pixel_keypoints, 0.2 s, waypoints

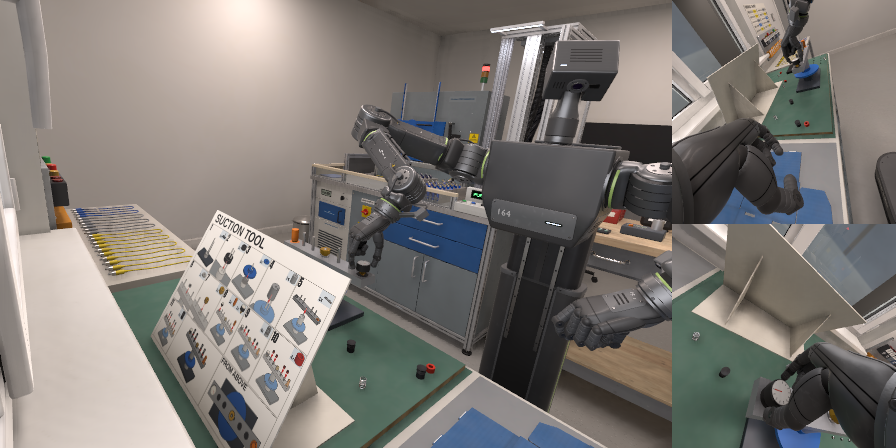R 62 89 784, -7 96 28, -93 4 -37, 25, tips 13 14 105, 12 65 105, 5 36 62, -8 33 55, -18 33 48. L 380 184 539, -2 86 51, 97 14 -19, 17, tips 14 -19 90, 14 -60 92, 5 -37 62, -8 -34 55, -18 -33 50. Base. Camera 1273, 8 -96 -27

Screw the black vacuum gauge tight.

R532480502532552516521562486t499499500i500501500m500500500r500500500l501500502 L775585502757679501728671503t499500500m500500500r500500500l500500500
